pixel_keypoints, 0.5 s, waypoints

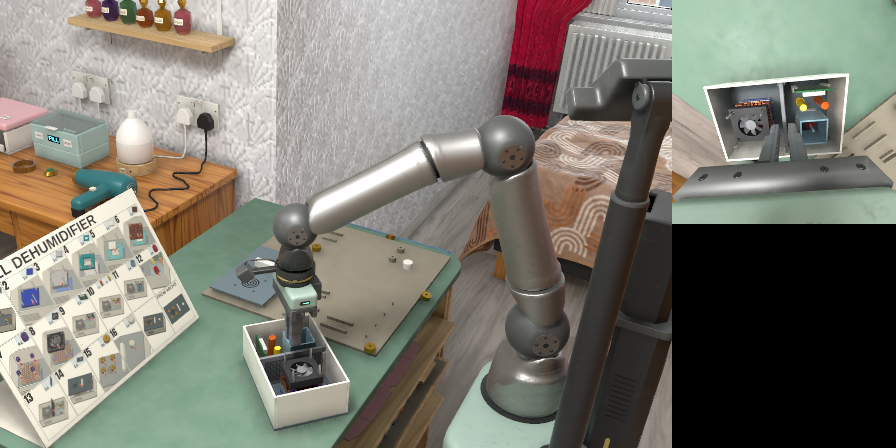R -76 200 1332, -5 88 47, -35 -46 82, 12. Base. Camera 921, 5 -88 -47

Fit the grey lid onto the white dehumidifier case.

R458580500459672500454657500 B500500500
